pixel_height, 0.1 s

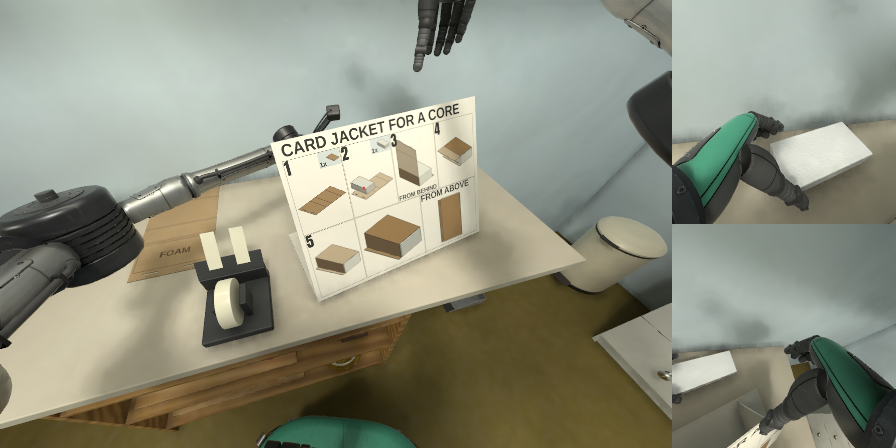R 162 119 525, 0 100 0, 44 0 90, 96, tips 15 -12 123, 21 106 124, 4 106 125, -13 107 122, -28 104 102. L 0 389 578, 59 77 23, 37 -1 -93, 96, tips 15 12 123, 21 -106 124, 4 -106 125, -13 -107 122, -28 -104 102. Base. Camera 455, -1 74 68, 100 1 0

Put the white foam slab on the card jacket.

R425054335500500500500t500500500i500500500r500500500 L343169048500500500500t500500500 B500500500
